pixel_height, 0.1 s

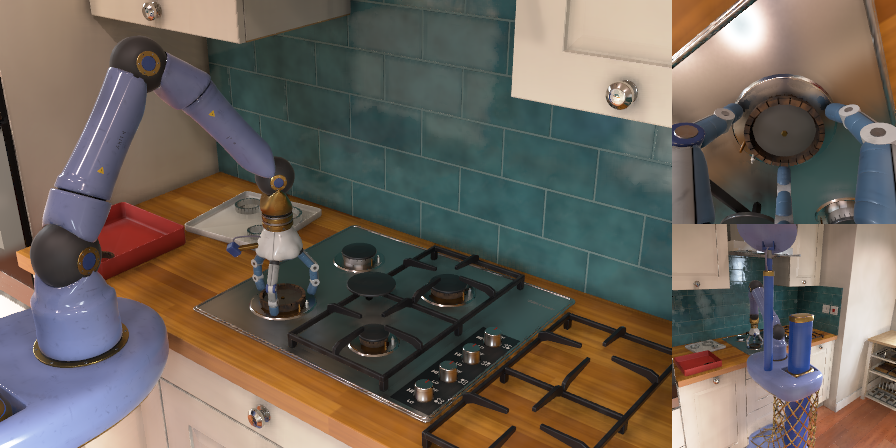R -134 861 1532, 0 100 0, 20 0 98, 103, tips 0 -60 147, 52 30 147, -52 30 147. Base. Camera 882, -1 42 91, 100 3 0

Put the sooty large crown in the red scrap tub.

R281293021500500500497t500502500i498499500m502499500 B500500500
